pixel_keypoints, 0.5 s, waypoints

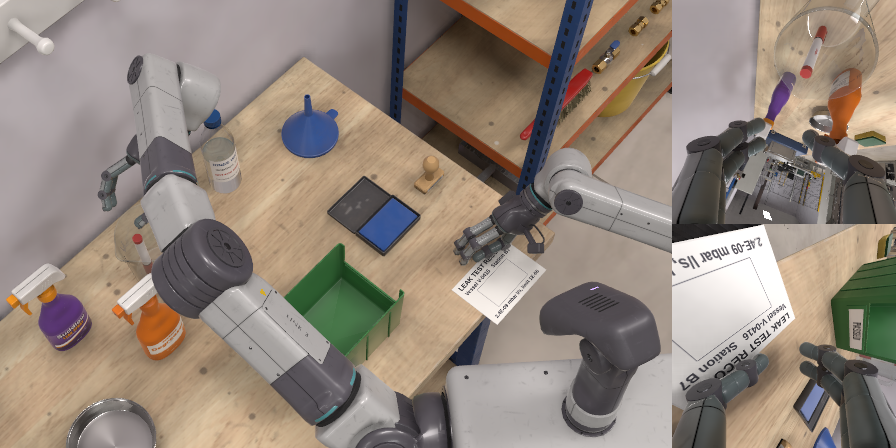R 248 56 1802, -64 60 49, -67 -10 -74, 33, tips 0 -25 145, 12 25 147, -12 25 147. L -345 -23 1621, -51 78 35, 84 54 3, 40, tips 0 29 146, 12 -28 147, -12 -28 147. Camera 2529, -2 -50 -87

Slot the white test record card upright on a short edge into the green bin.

R685479489646541490627537488t500499500i500500500m500500500 L323390500307493500275462500t500500500i500500500m500500500
